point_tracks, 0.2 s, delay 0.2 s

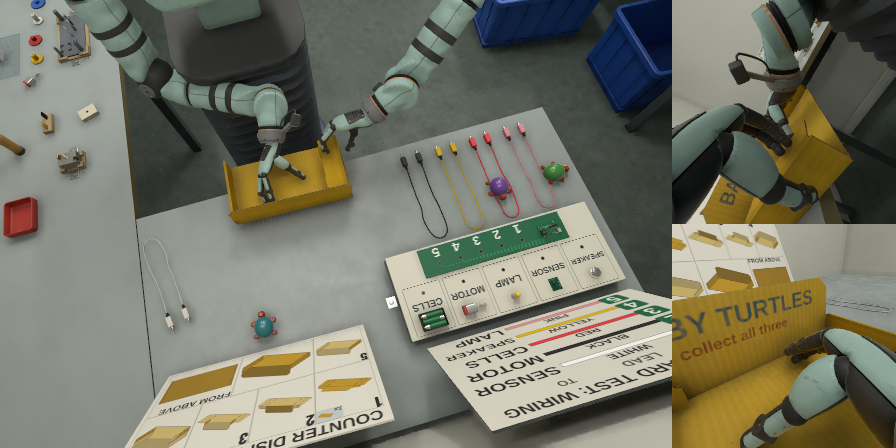R -116 -81 924, 55 73 41, -68 67 -28, 81, tips 12 -11 103, 18 89 104, 3 90 105. L -1 -183 922, -27 62 74, 91 -8 40, 45, tips 13 -5 105, 17 -64 105, 4 -62 105. Base. Camera 853, -6 -33 -94
0: (254.6, 148.5, 0.875)
1: (301.3, 175.6, 0.938)
2: (271.0, 202.9, 0.910)
3: (0.012, -0.011, 0.103)
4: (0.018, 0.089, 0.104)
5: (0.003, 0.090, 0.105)
10: (349.6, 103.8, 0.834)
11: (346.8, 146.5, 0.935)
12: (321.9, 146.4, 0.909)
13: (0.013, -0.005, 0.105)
14: (0.017, -0.064, 0.105)
15: (0.004, -0.062, 0.105)
base: (0.000, 0.000, 0.000)

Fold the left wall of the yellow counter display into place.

0: (255.4, 151.0, 0.885)
1: (300.6, 178.0, 0.948)
2: (273.0, 203.4, 0.924)
3: (-0.001, -0.003, 0.103)
5: (-0.005, 0.073, 0.106)
10: (339.7, 108.0, 0.839)
11: (345.0, 148.2, 0.941)
12: (323.8, 150.6, 0.929)
13: (0.013, -0.016, 0.105)
14: (0.017, -0.062, 0.105)
